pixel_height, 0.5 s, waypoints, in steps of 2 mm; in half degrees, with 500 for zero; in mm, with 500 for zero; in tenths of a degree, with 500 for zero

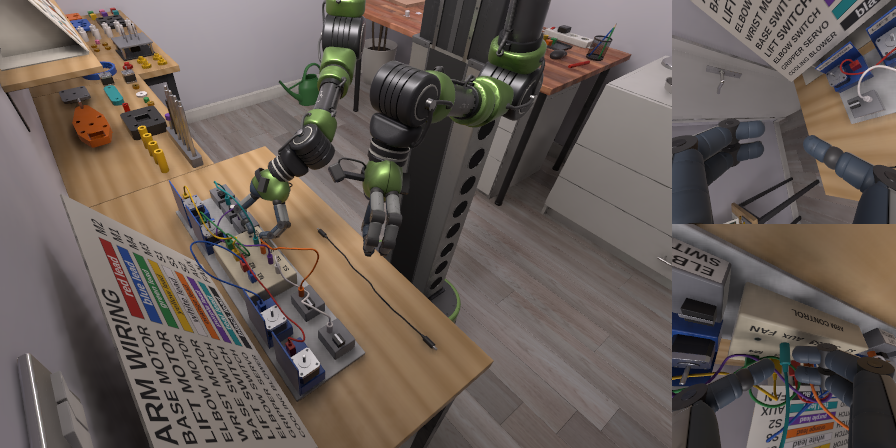R -165 630 607, -26 75 -60, 93 3 -37, 18, tips 0 -18 129, 12 16 130, -12 18 131. L 62 436 384, -14 61 -78, -10 77 63, 37, tips 0 27 129, 12 -26 131, -12 -27 130. Base. Camera 1502, 1 70 72, 100 -2 0

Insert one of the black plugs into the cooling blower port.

R270214457524480504501t500500500i500499500m500500500 L371254534500500500499t500500500i500500500m500500500 B500500500
